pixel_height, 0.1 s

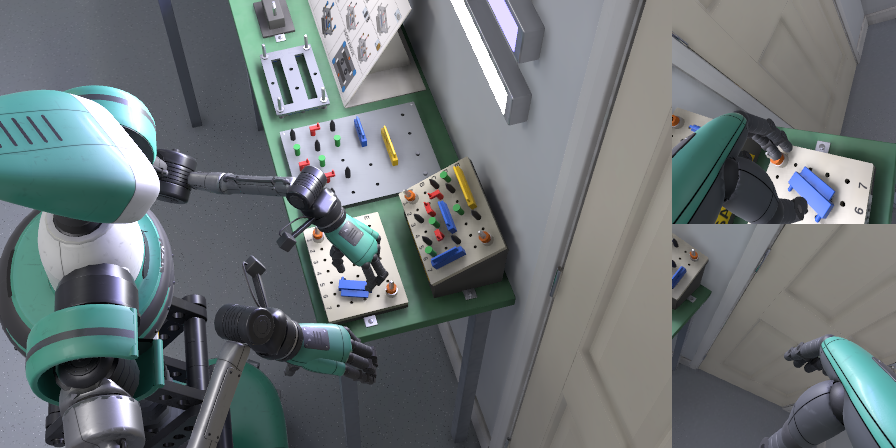R -70 1312 603, 0 100 0, 99 0 14, 96, tips 15 -12 123, 21 106 124, 4 106 125, -13 107 122, -28 104 102. L -32 1572 906, 0 100 -1, -85 0 52, 50, tips 15 -14 125, 24 -79 126, 6 -79 125, -10 -40 66, -22 -39 59. Base. Camera 1652, -4 84 55, 100 4 0

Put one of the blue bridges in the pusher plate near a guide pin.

R328363340t500500500 L355274080500500500506t500513501i496485501m499522485r500500500l501499500 B500500500
